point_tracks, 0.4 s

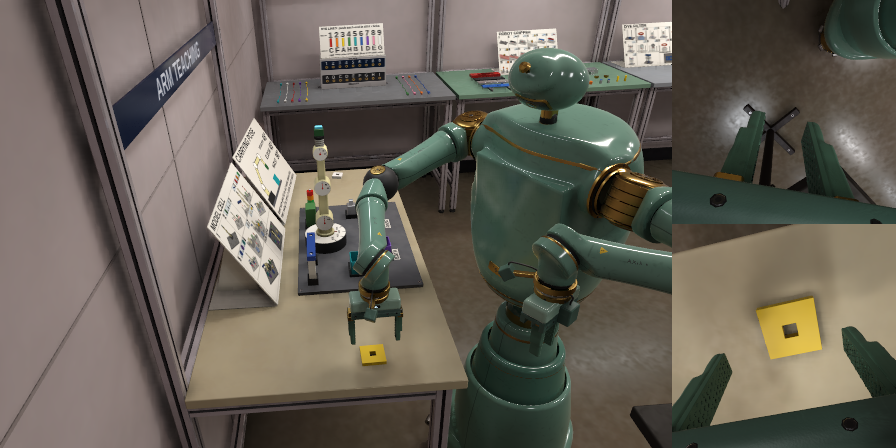R 92 263 1167, 5 87 49, -100 8 -4, 94. L 388 225 939, 5 86 50, 77 -35 53, 33. Base. Camera 1727, -5 -87 -50
0: (373.5, 294.2, 1.108)
1: (398.3, 332.9, 1.169)
2: (350.1, 337.4, 1.165)
10: (551.6, 291.8, 0.879)
11: (548.4, 335.7, 0.953)
12: (533.0, 349.0, 0.925)
base: (0.000, 0.000, 0.000)

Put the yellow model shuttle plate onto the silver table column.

0: (372.5, 293.2, 1.111)
1: (397.5, 331.9, 1.172)
2: (349.4, 336.4, 1.167)
10: (549.9, 290.0, 0.882)
11: (547.1, 334.1, 0.955)
12: (531.7, 347.3, 0.927)
base: (0.000, 0.000, -0.001)
